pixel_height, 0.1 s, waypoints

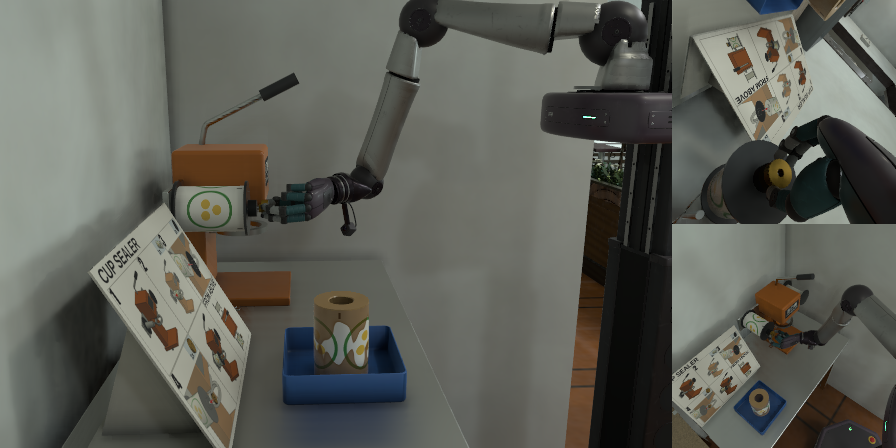R -134 239 1199, -100 0 -5, 5 16 -99, 27, tips 14 26 124, 24 69 125, 6 67 125, -10 43 56, -22 42 51. Base. Camera 476, 0 22 97, 100 0 0

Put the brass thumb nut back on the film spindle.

R267207235555500502512t501490500i500510500m500510500r500499501l501499501 B500500500
